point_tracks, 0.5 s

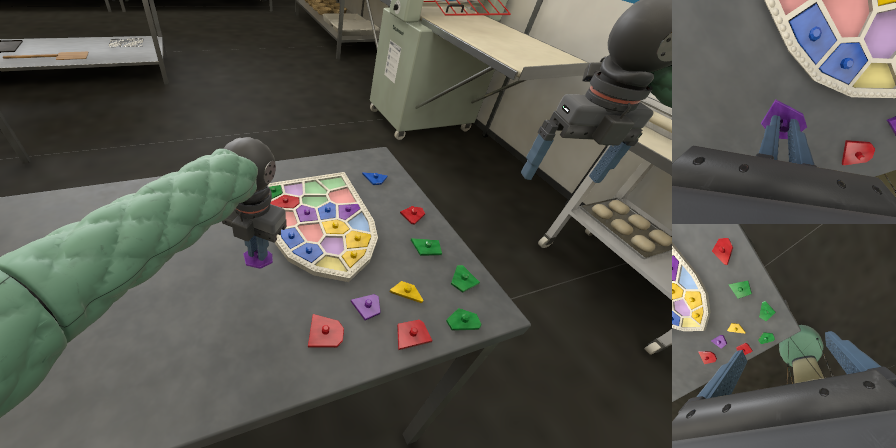R 376 -86 574, -7 72 69, 100 4 7, 110. L -158 56 702, -8 72 69, 92 32 -22, 13. Base. Camera 615, 8 -72 -69
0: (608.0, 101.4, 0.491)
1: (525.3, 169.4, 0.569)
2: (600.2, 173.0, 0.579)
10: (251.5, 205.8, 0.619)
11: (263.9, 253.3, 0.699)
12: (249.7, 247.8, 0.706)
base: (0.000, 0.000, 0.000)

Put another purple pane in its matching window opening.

0: (608.2, 101.4, 0.491)
1: (525.4, 169.4, 0.569)
2: (600.3, 173.0, 0.578)
10: (272.4, 198.4, 0.633)
11: (279.8, 246.9, 0.710)
12: (271.1, 239.5, 0.723)
